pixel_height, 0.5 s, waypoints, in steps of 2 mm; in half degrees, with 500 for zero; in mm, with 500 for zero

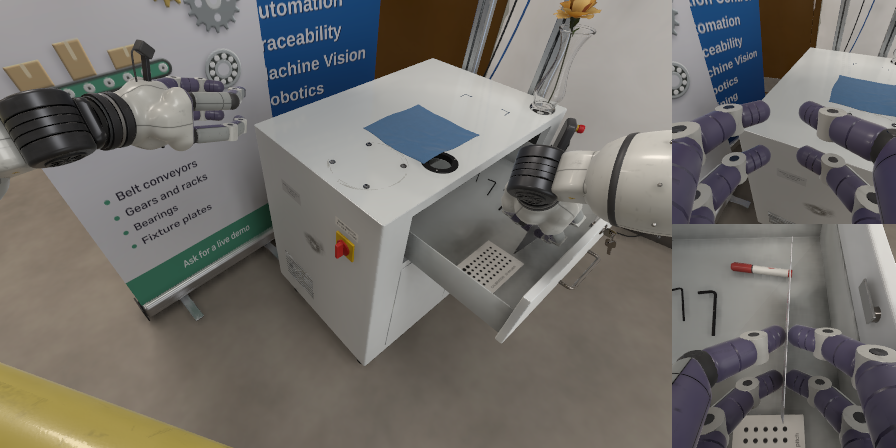R 532 643 646, 51 76 41, 63 0 -78, 0, tips 29 -9 234, 29 17 234, -29 13 234, -29 -14 234. L -235 355 707, 46 31 83, 88 0 -48, 32, tips 29 29 235, 29 -28 235, -29 -28 235, -29 29 235. Camera 1401, 0 71 70, 100 0 0

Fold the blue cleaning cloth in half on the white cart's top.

R541220379500500500535t500478500i500514500m500519500r500482500 L225104523500500500501t500500500i500500500m500500500r500501500
